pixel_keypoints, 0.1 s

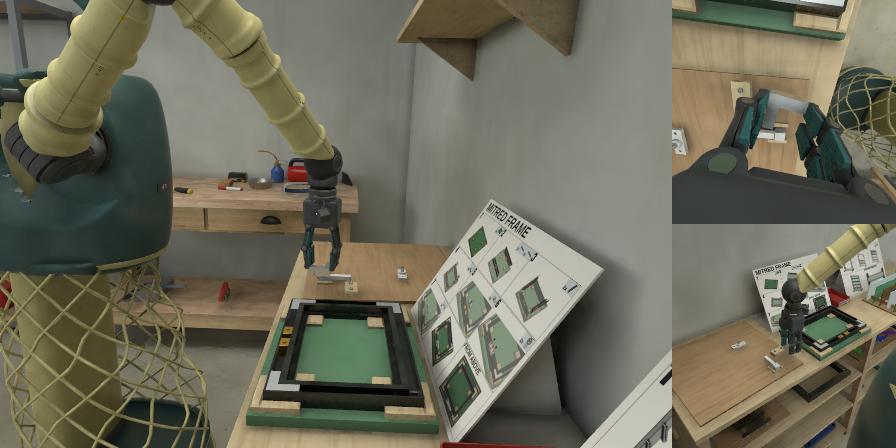R -34 85 1033, -2 97 25, -98 -7 20, 47. Camera 1294, 3 -97 -25

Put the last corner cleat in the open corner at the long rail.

R494476442504556444480552442
